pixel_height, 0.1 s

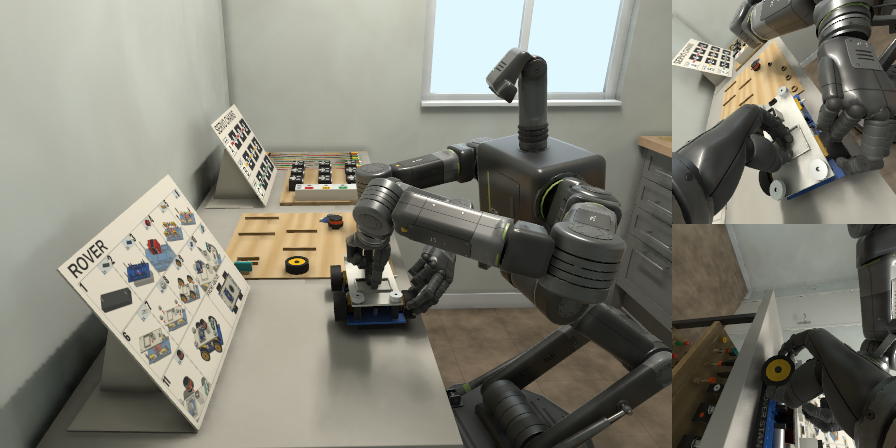R 146 506 846, -70 67 -24, 8 -26 -96, 48, tips 19 13 124, 24 76 125, 7 76 125, -10 43 56, -22 42 51. L 75 471 864, -1 100 1, 7 1 -100, 6, tips 13 -37 124, 24 -57 125, 6 -57 125, -10 -40 66, -21 -39 59. Base. Camera 551, 0 38 93, 100 0 0

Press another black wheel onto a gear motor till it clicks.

R406302042500502500485t501541488i498479495m498480494r500500500l500500500 L374285072500500499518t503517503i501498501m500500500r499501500l500500500 B500500500
